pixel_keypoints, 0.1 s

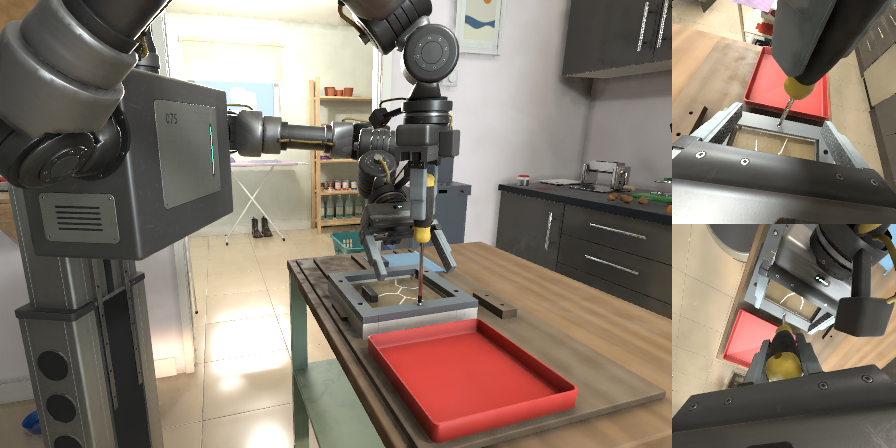R 129 -23 576, 2 97 23, 53 -21 82, 33. L 126 69 615, 24 77 -59, -96 7 -29, 110. Base. Camera 1216, 0 -97 -23

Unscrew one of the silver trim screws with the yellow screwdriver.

R590354502583481525587477480 L554479500 B500500500
